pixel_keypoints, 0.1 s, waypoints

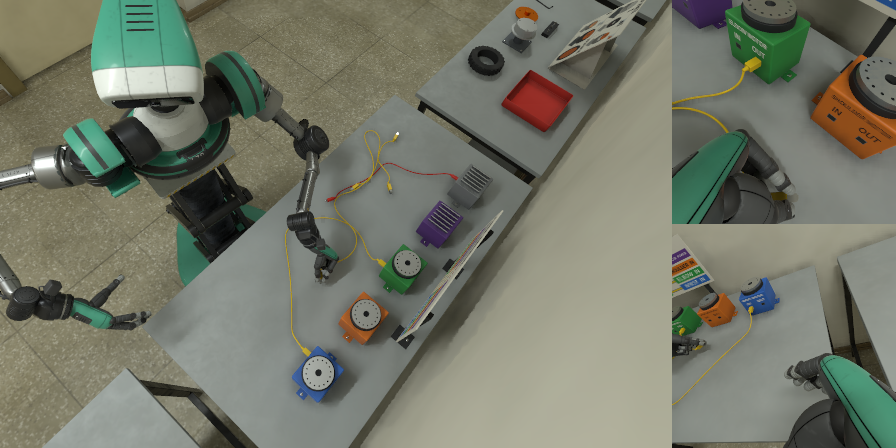R -529 191 989, 46 -32 83, 58 81 -1, 96, tips 15 -12 123, 21 106 124, 4 106 125, -13 107 122, -28 104 102. L -42 174 1203, -19 92 35, -85 3 -53, 0, tips 7 -34 125, 17 -51 126, 7 -45 63, -10 -43 56, -22 -42 51. Base. Camera 1207, 9 -43 -90

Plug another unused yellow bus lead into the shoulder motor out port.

R252644499285580500310635499t500500500 L490531513482582516488581513t508484496i502511496m500501501r500500500l500500500 B500499500
